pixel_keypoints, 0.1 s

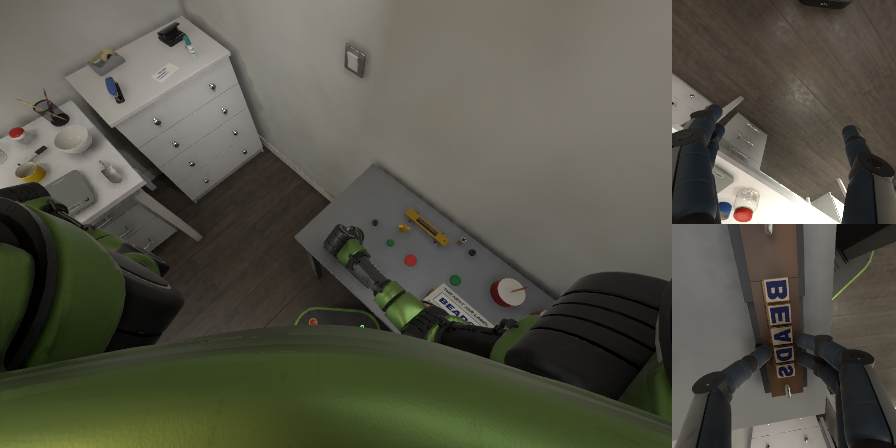R 44 108 1000, -7 46 88, -69 62 -38, 27, tips 0 -23 145, 12 21 146, -12 21 147. L -721 99 789, 0 39 92, -8 92 -39, 126, tips 0 75 145, 12 -74 147, -12 -74 147. Base. Camera 1029, 0 -39 -92

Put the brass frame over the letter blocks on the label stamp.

R515522498516533501505548496t500500500i500500500m500501500 L218529500246585500267514500 B500500500
